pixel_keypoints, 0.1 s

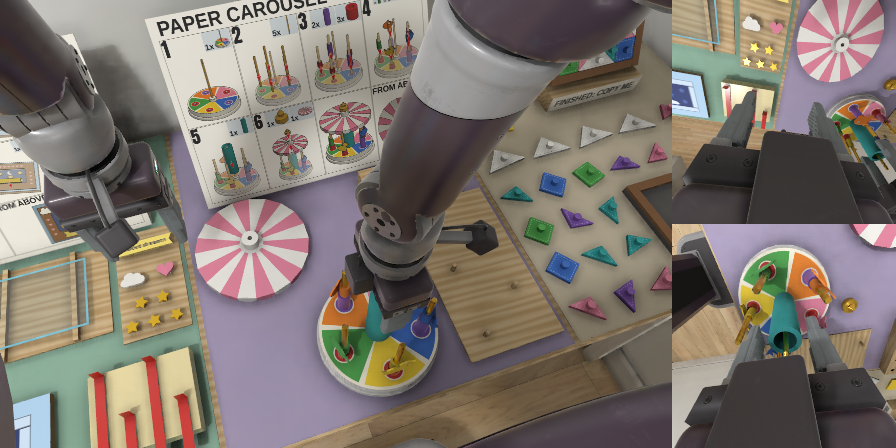R 57 91 564, 0 52 86, -31 -81 49, 54. L -216 15 528, 1 52 85, 95 -27 16, 66. Base. Camera 1469, 0 -52 -86

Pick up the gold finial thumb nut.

R561505406561631421538545426 L262421499347503499271534499 B500500500
